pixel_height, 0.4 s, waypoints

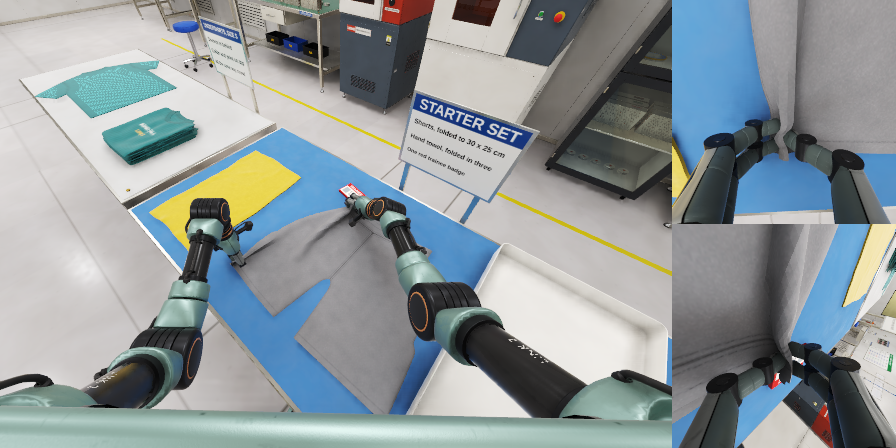R 62 675 617, -36 64 68, -60 -71 36, 0, tips 0 -7 142, 12 11 146, -12 10 146. L -309 699 408, -1 100 1, 65 2 -76, 0, tips 0 7 141, 12 -11 144, -12 -10 144. Base. Head 1 51. Camera 714, 0 78 62, 100 0 0

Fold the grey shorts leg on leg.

R352205039500500500499t500514493i500484493m500485493 L239261012500500500499t500488494i500512496m500512496 B500500500
